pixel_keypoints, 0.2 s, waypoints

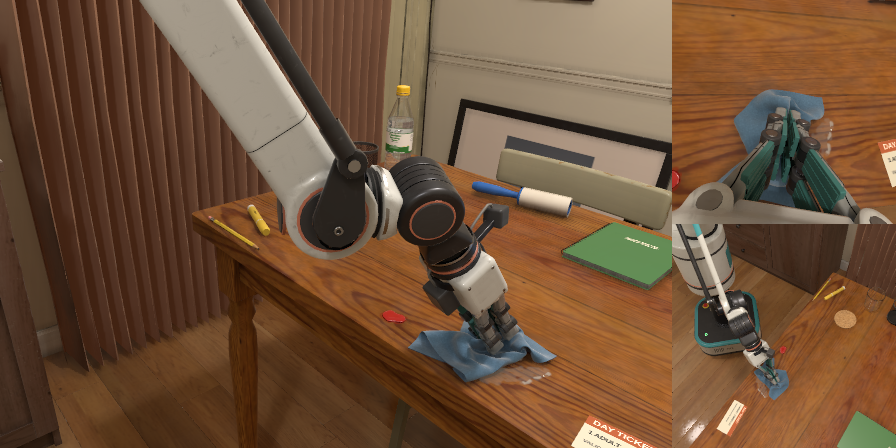R 209 140 714, 48 65 59, 46 38 -80, 2. Camera 1197, 3 -91 -41

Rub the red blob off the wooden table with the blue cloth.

R631554484657634483666644487
